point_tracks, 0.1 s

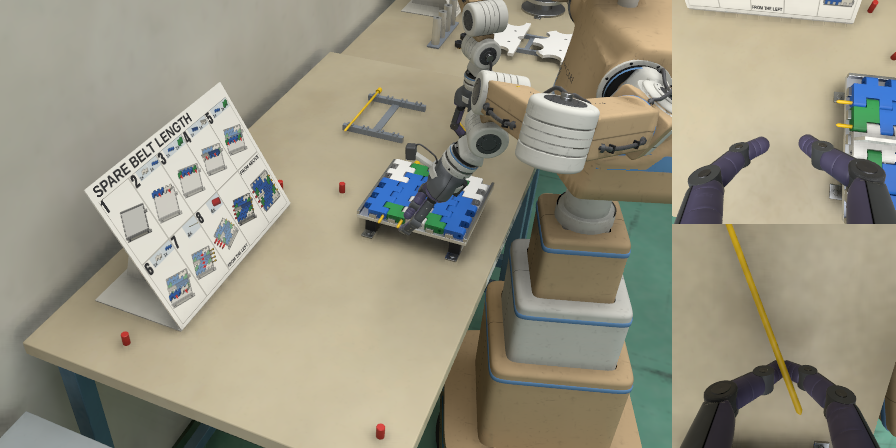R 312 -190 1742, 2 77 64, 93 22 -29, 0, tips 0 -5 145, 0 2 145. L 130 -7 1358, -48 61 63, 25 -59 76, 28, tips 0 22 146, 0 -22 146. Base. Camera 1830, 0 -79 -61
0: (474.4, 95.9, 1.666)
1: (464.9, 140.4, 1.745)
2: (473.4, 142.0, 1.739)
3: (0.000, -0.005, 0.145)
4: (0.000, 0.002, 0.145)
10: (444.7, 176.4, 1.282)
11: (409.1, 211.6, 1.376)
12: (404.3, 227.1, 1.340)
13: (0.000, 0.022, 0.146)
14: (0.000, -0.022, 0.146)
base: (0.000, 0.000, 0.000)

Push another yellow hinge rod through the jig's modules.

0: (474.0, 98.3, 1.669)
1: (464.4, 142.9, 1.748)
2: (473.2, 144.4, 1.743)
3: (0.000, 0.008, 0.138)
4: (0.000, -0.017, 0.134)
10: (444.7, 176.3, 1.282)
11: (409.1, 211.5, 1.376)
12: (404.3, 227.1, 1.340)
13: (0.000, 0.023, 0.146)
